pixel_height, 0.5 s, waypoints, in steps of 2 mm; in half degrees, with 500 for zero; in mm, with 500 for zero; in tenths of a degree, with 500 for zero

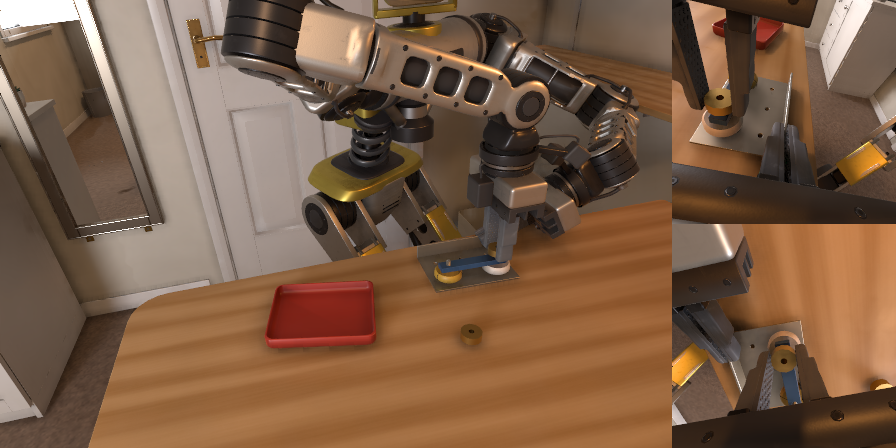R 197 362 521, 1 100 1, 19 1 -98, 25. L 202 387 586, -88 45 -13, -15 0 99, 3. Base. Camera 1189, -5 51 86, 100 9 0

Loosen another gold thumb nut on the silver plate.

R497244414500500500514 L485235401500500500498 B500500500
